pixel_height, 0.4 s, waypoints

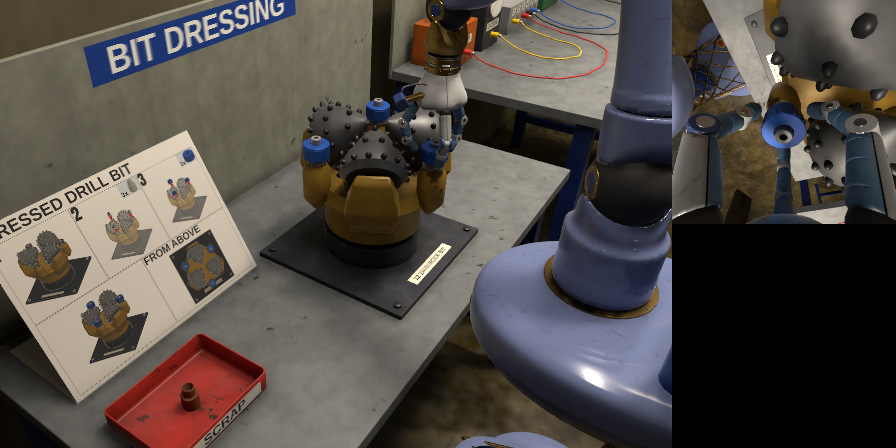R 177 495 959, 0 100 0, -11 0 99, 59, tips 0 -37 147, 33 19 146, -33 19 147. Base. Camera 758, 0 56 83, 100 0 0

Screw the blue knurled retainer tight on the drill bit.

R433148264500401500501t500500500i501500500m500501499 B500500500
